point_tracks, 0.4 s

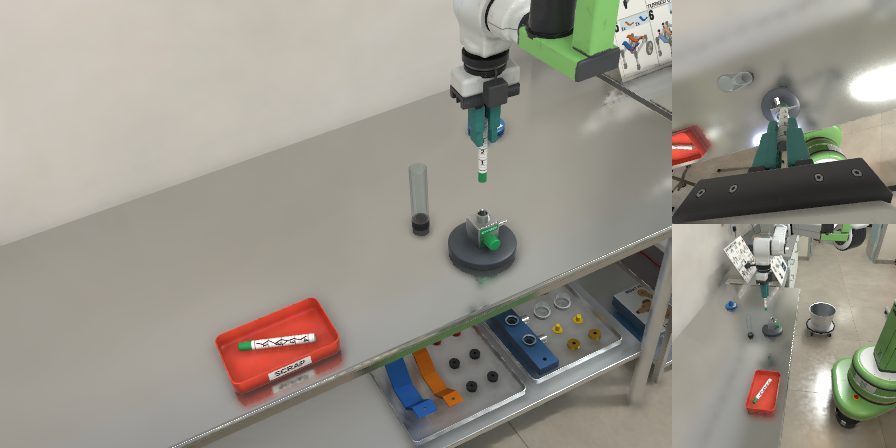R 241 -146 1115, 12 75 65, 95 -28 14, 14. Base. Camera 856, -12 -75 -65
0: (484.0, 67.4, 1.037)
1: (473.2, 136.3, 1.113)
2: (492.1, 130.9, 1.118)
base: (0.000, 0.000, 0.000)

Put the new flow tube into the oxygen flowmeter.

0: (482.8, 97.5, 1.026)
1: (474.0, 165.1, 1.101)
2: (489.9, 159.5, 1.107)
